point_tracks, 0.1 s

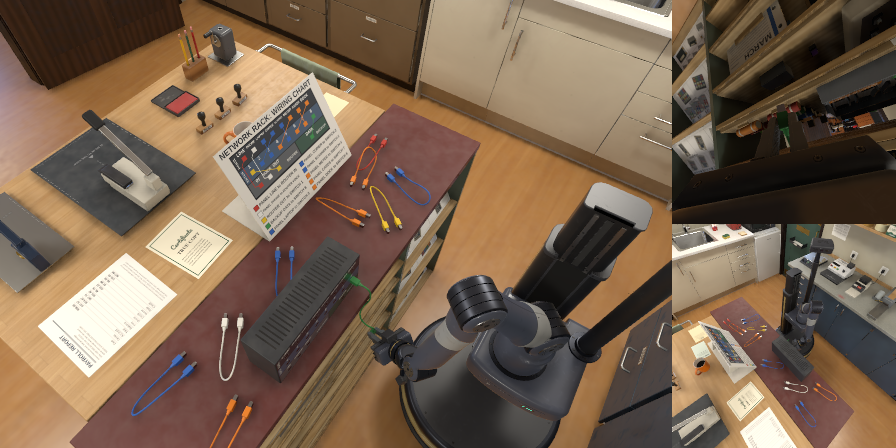R 116 329 1379, -45 -16 88, -84 43 -35, 15. Base. Camera 2005, 0 -58 -82
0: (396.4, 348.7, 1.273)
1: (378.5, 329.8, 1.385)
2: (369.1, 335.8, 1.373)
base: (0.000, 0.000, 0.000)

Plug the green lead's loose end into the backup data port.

0: (400.3, 348.5, 1.256)
1: (380.0, 330.9, 1.365)
2: (374.3, 334.2, 1.358)
